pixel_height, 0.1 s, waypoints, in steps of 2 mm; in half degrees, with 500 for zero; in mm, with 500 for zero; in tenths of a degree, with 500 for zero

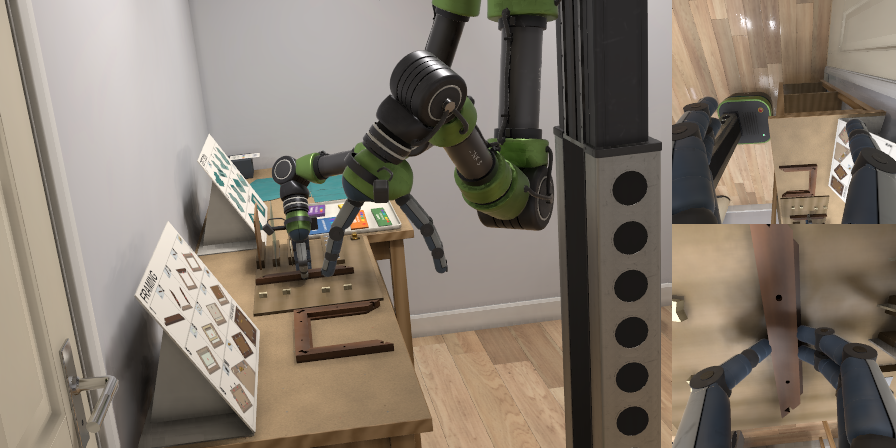R -149 674 1946, 0 100 5, -7 -5 100, 24, tips 0 -21 145, 12 20 147, -12 20 147. L 24 370 1066, -2 100 -2, -100 -2 8, 126, tips 0 75 145, 12 -74 147, -12 -74 147. Base. Camera 1502, -3 28 96, 99 11 0

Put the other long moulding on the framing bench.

R303269414501500500485t500512496i500491497m500490496 L383262566500501500500 B500500500
